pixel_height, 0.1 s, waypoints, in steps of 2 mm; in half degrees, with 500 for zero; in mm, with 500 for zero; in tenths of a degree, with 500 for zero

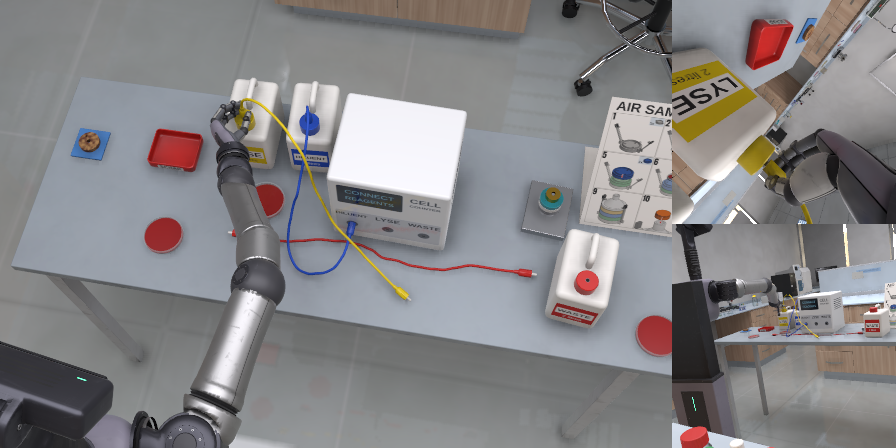R -279 1502 953, 46 21 86, -89 3 46, 9, tips 13 27 104, 17 50 105, 3 49 105, -11 44 103. Base. Camera 2538, -5 91 42, 100 6 0

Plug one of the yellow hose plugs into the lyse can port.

R241114514501501500491t503528487i500483493m501490495r500499500 B500501500
